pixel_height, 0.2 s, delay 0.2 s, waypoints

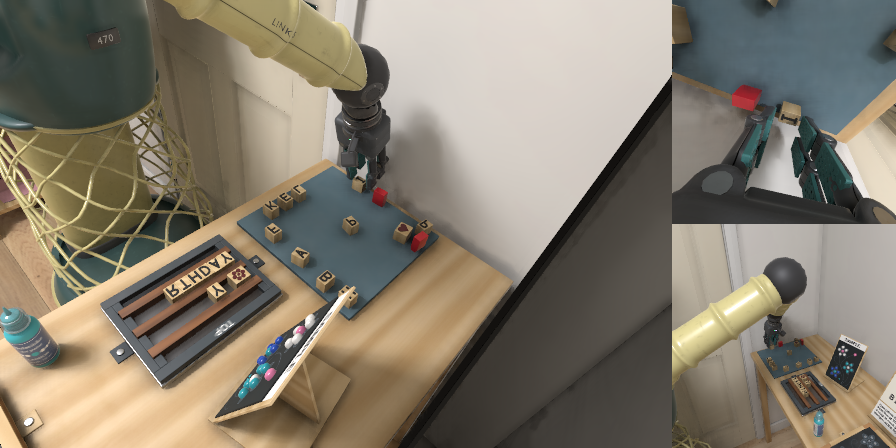R 107 487 629, 20 94 27, -81 0 59, 33. Camera 536, 7 71 70, 99 -10 0

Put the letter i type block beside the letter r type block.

R365169049500499500483
